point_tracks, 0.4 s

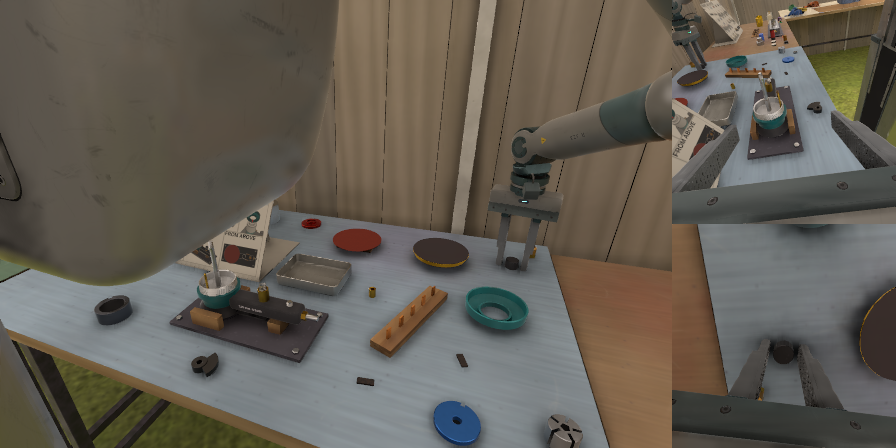R 393 83 791, 3 91 42, -84 -21 50, 39. L -342 49 633, 85 50 -16, -39 40 -83, 128. Base. Camera 431, -2 -91 -42
0: (521.4, 210.7, 0.741)
1: (525.6, 263.7, 0.776)
2: (497.0, 256.9, 0.806)
10: (93.6, 217.1, 0.652)
11: (105.3, 271.6, 0.571)
12: (175.2, 233.0, 0.694)
base: (0.000, 0.000, 0.000)

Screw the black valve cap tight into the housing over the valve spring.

0: (521.4, 210.8, 0.741)
1: (524.4, 263.5, 0.778)
2: (498.2, 257.3, 0.805)
10: (93.6, 217.1, 0.651)
11: (105.3, 271.6, 0.571)
12: (175.2, 233.1, 0.694)
